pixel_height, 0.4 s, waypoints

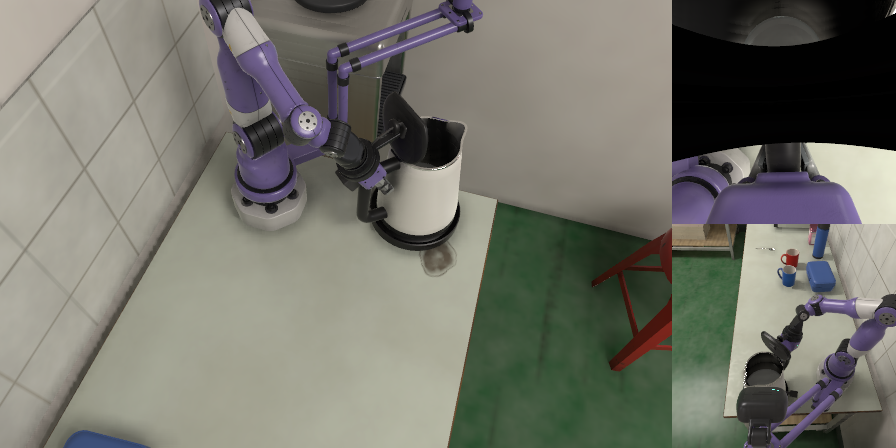R 84 778 582, 42 88 24, 49 0 -87, 3. Camera 924, 0 84 54, 100 0 0

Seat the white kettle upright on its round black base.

R384187139502500497497
